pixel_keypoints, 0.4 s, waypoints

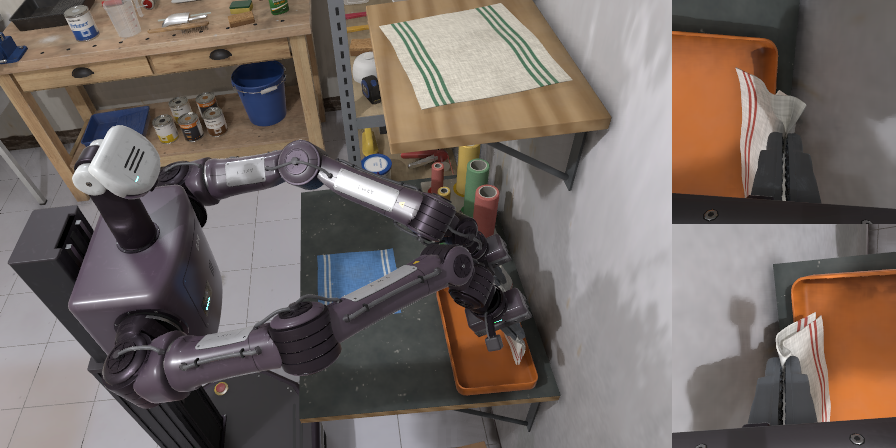R 369 222 1082, 60 53 60, -80 43 42, 2. L 362 122 1180, 60 54 60, 80 -43 -42, 3. Base. Camera 1114, -12 -68 -72

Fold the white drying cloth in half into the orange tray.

R654621501682658502674662500 L637539501663577502657581500 B500500500
